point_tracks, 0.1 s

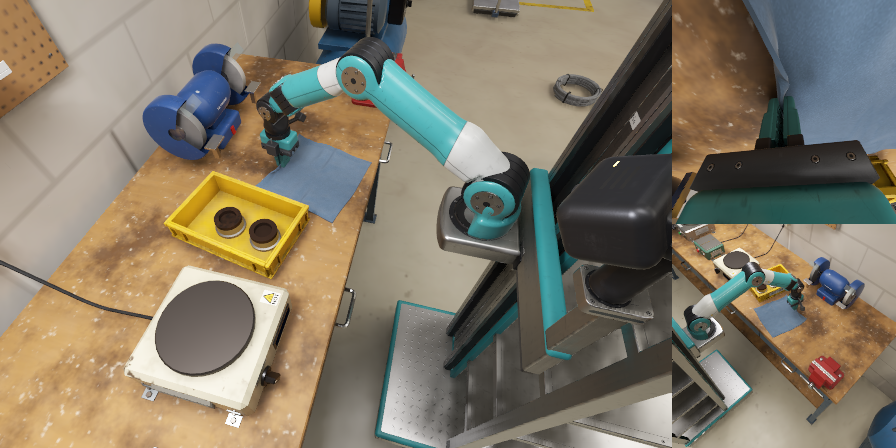R -159 -193 1071, 2 60 80, 91 32 -26, 4. Camera 1644, -1 -60 -80
0: (276.2, 126.5, 0.974)
1: (278.5, 157.8, 1.074)
2: (285.6, 160.1, 1.068)

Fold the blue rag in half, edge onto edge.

0: (275.5, 127.0, 0.979)
1: (274.4, 157.3, 1.081)
2: (287.8, 161.6, 1.069)
